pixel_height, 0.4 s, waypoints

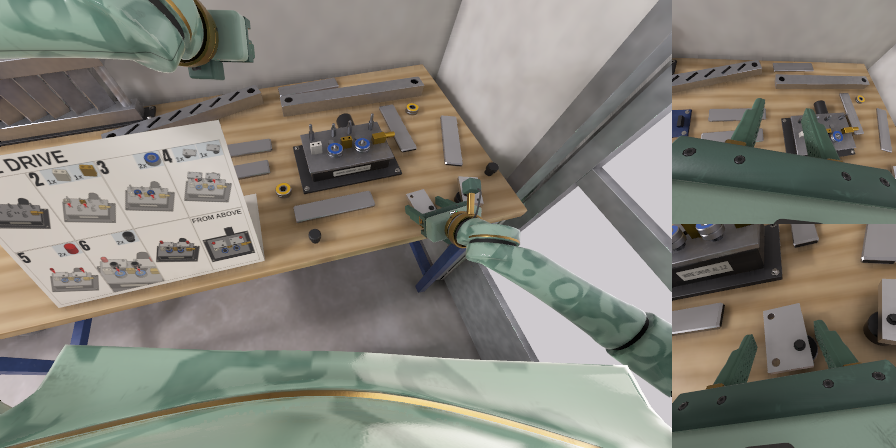R 211 538 358, -26 58 77, 95 0 32, 70. L -162 230 442, 2 57 82, 100 0 -3, 46. Base. Camera 572, 0 87 50, 100 0 0

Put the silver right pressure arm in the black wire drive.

R424205033500500500460 L230049342 B500500500
